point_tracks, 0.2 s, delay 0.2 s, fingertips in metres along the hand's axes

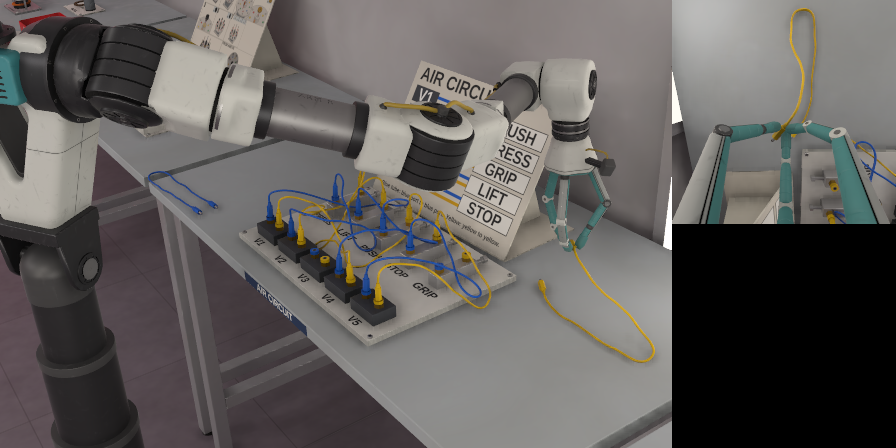R 407 35 1560, 12 89 45, -99 12 3, 5, tips 0 -12 198, 5 6 197, -3 6 196. Base. Camera 902, -7 -88 -48
0: (569.8, 180.2, 1.507)
1: (577.4, 242.3, 1.560)
2: (563.1, 244.0, 1.561)
3 thumb: (0.000, -0.012, 0.198)
4 index: (0.005, 0.006, 0.197)
5 middle: (-0.003, 0.006, 0.196)
base: (0.000, 0.000, 0.000)

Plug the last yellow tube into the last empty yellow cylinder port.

0: (572.9, 147.7, 1.458)
1: (596.8, 214.6, 1.486)
2: (579.5, 220.4, 1.481)
3 thumb: (0.000, 0.008, 0.191)
4 index: (-0.014, -0.008, 0.187)
5 middle: (0.012, -0.007, 0.188)
